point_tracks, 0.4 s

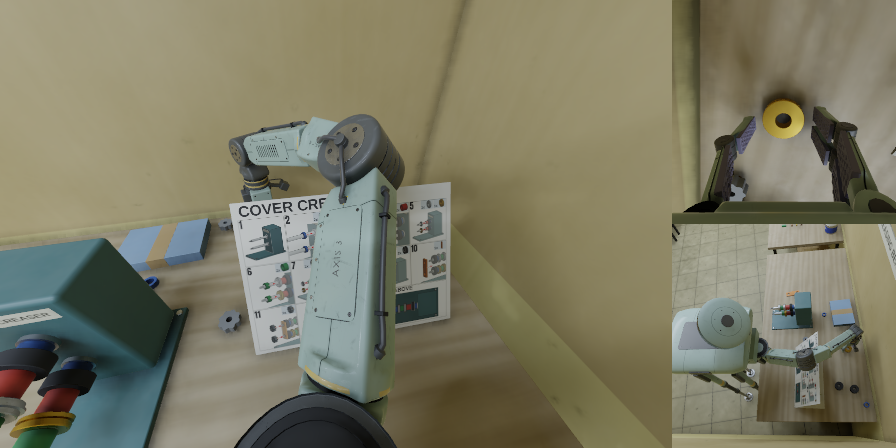R -215 4 708, 0 76 64, 45 58 -68, 71. Base. Head -12 40. Camera 489, 0 -76 -64
0: (258.8, 192.0, 0.631)
1: (263.6, 216.4, 0.739)
2: (270.7, 233.2, 0.677)
base: (0.000, 0.000, 0.000)
head: (-0.202, 0.700)

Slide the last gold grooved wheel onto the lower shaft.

0: (259.2, 194.2, 0.636)
1: (264.0, 218.1, 0.744)
2: (271.0, 235.0, 0.682)
